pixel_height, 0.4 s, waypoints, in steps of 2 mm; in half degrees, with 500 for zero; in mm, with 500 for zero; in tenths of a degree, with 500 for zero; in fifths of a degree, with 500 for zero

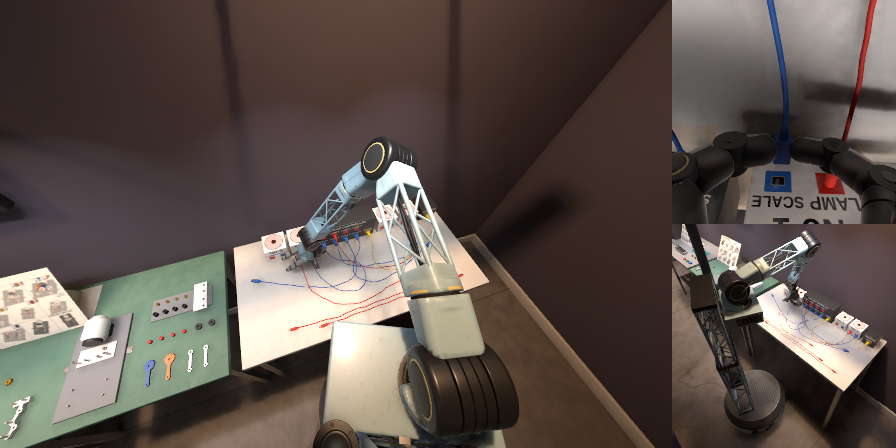R -134 1061 592, -11 97 21, -94 -3 -35, 9, tips 0 -18 157, 30 120 161, 0 15 159, -30 126 155. Base. Head 6 53. Camera 1993, 0 80 61, 100 0 0

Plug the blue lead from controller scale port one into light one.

R309256466499498499491t500516490i500500500m500473482r500499500 B500500500
